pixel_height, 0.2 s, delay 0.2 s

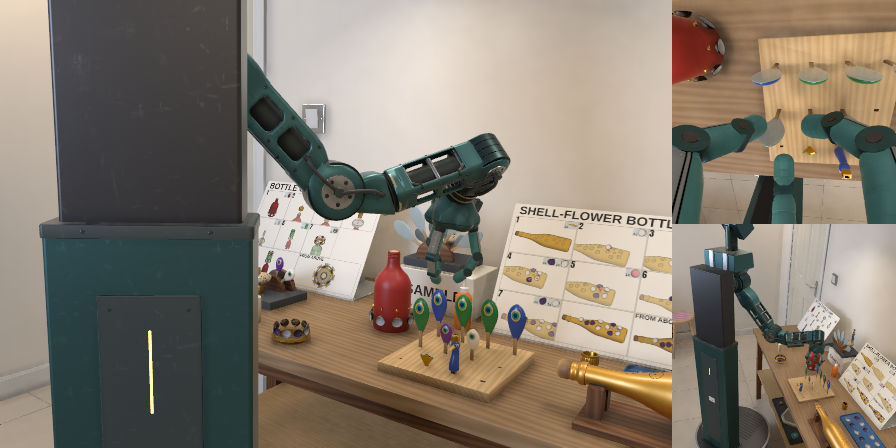R 208 263 1087, -7 99 10, 35 12 -93, 34, tips 0 -25 152, 22 13 152, -22 13 153. Base. Camera 424, 0 16 99, 100 -2 0

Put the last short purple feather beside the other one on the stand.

R448307103498495504499t500500500i500500500m500500500 B500500500
